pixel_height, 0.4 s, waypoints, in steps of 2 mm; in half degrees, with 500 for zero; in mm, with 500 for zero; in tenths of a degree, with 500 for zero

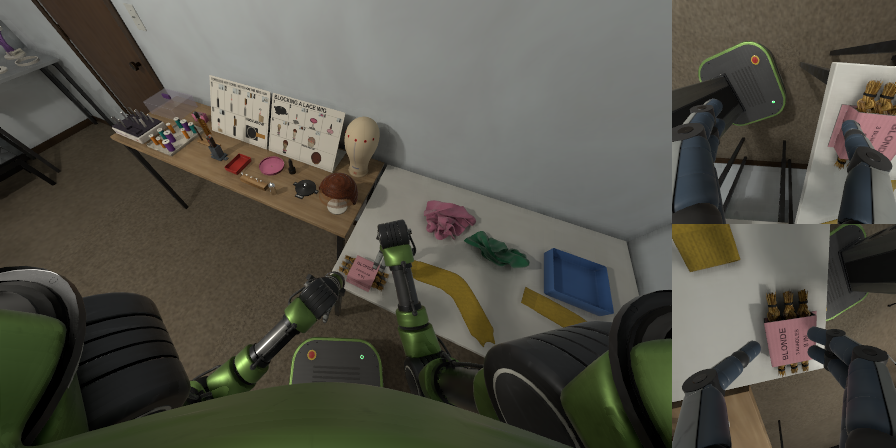R 168 758 329, -8 98 -15, -46 -17 -87, 52, tips 0 -35 146, 12 34 146, -12 34 147. L -12 791 202, -1 100 -3, 46 3 89, 126, tips 0 75 145, 12 -74 146, -12 -74 147. Base. Camera 1644, 0 84 54, 100 0 0

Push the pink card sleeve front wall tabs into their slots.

R384259447500500500499t500500500i500500500m500500500 L329295431500500501500t500501500i500500500m500500500 B500500500
